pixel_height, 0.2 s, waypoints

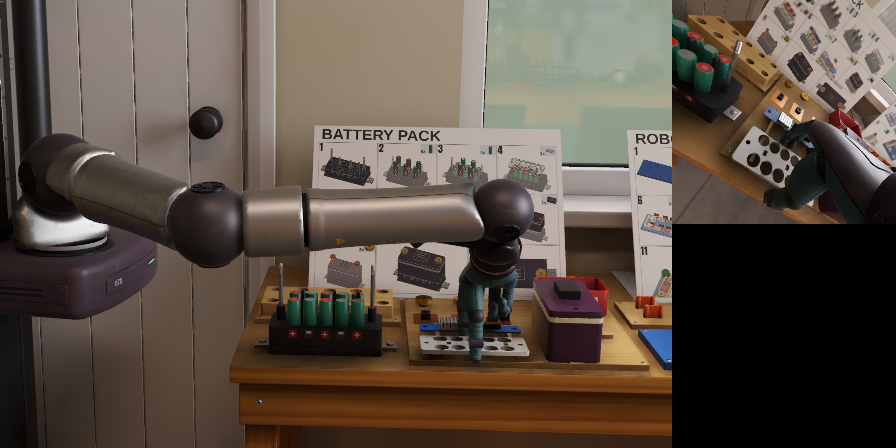R 191 457 1315, 0 100 0, 3 0 100, 72, tips 15 3 124, 23 90 126, 6 90 125, -10 41 66, -21 39 60. Base. Camera 475, 0 22 98, 100 -1 0

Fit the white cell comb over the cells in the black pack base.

R472341018500500500490t500506500i500496500m500495500r500500499l500500500 B500500500
